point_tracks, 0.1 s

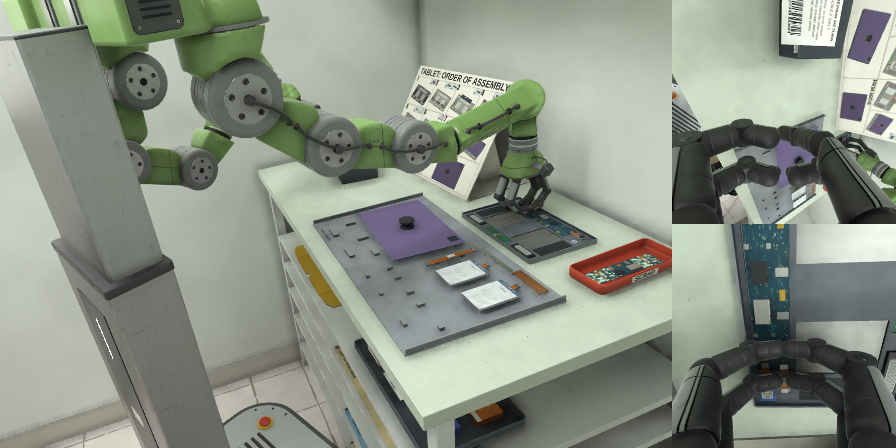R 431 -31 1133, 16 89 42, -94 27 -23, 0, tips 18 -6 129, 18 6 129, -18 9 131, -18 -9 131. L -68 -229 1279, 59 72 36, 79 -60 -9, 0, tips 0 0 147, 18 -11 108, -18 -11 108, -18 11 109. Base. Camera 540, -12 -89 -45
0: (522.0, 160.5, 1.083)
1: (525.6, 208.5, 1.136)
2: (518.2, 210.9, 1.131)
3: (0.018, -0.006, 0.129)
4: (0.018, 0.006, 0.129)
5: (-0.018, 0.009, 0.131)
6: (-0.018, -0.009, 0.131)
10: (279.6, 97.5, 1.236)
11: (311.7, 132.7, 1.278)
12: (305.7, 137.4, 1.279)
13: (0.000, 0.000, 0.147)
14: (0.018, -0.011, 0.108)
15: (-0.018, -0.011, 0.108)
16: (-0.018, 0.011, 0.109)
base: (0.000, 0.000, 0.000)

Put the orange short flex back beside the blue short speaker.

0: (521.7, 161.0, 1.084)
1: (525.2, 209.0, 1.137)
2: (517.9, 211.3, 1.132)
3: (0.018, -0.003, 0.127)
4: (0.018, 0.001, 0.126)
5: (-0.018, 0.000, 0.126)
6: (-0.018, 0.000, 0.126)
10: (279.7, 97.5, 1.236)
11: (311.8, 132.7, 1.278)
12: (305.7, 137.4, 1.279)
14: (0.018, -0.012, 0.108)
